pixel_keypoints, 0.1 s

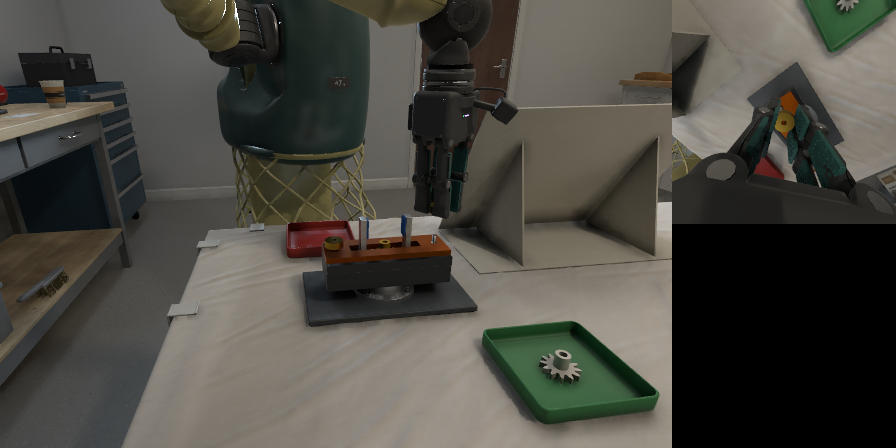R 145 -35 572, 1 93 37, -69 28 -67, 21. Base. Camera 334, -1 -93 -37

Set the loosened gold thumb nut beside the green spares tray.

R609334484609462478593469493 B500500500
